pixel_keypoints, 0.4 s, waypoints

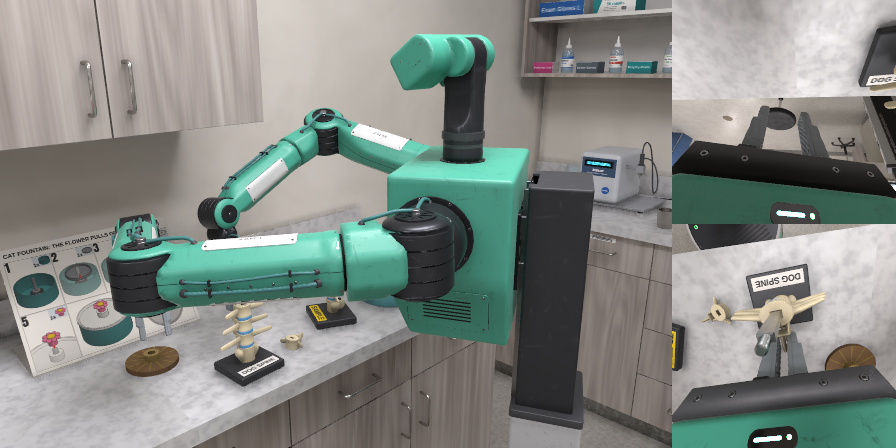R -232 180 1293, 12 98 18, -70 21 -68, 9. L -364 218 1154, 22 96 -15, 90 -14 41, 38. Base. Camera 679, -3 -96 -28

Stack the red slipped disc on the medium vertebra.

R386538504401609507387618501 L310573500334655500305664500 B500500500
